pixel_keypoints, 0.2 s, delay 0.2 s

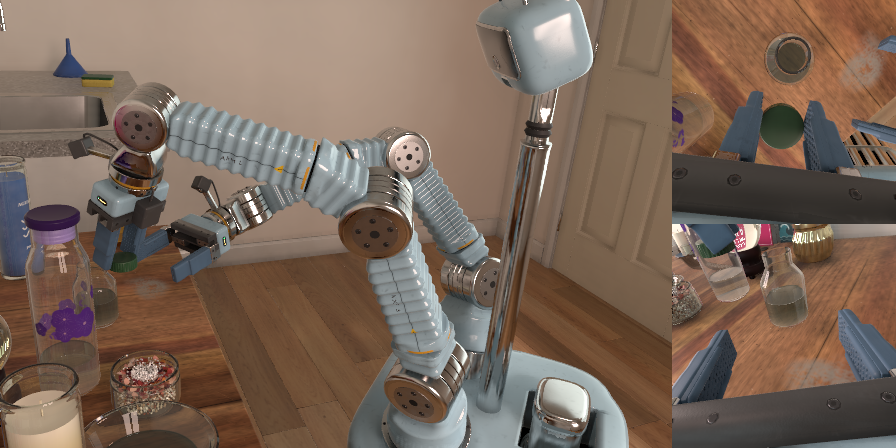R -296 63 1043, -59 42 -69, -81 -26 53, 94. L -315 41 903, -35 79 50, 51 -29 81, 39. Camera 1303, 6 -93 -37

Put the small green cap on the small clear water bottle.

R374509500345571500300541500 L294440503289529501262545510
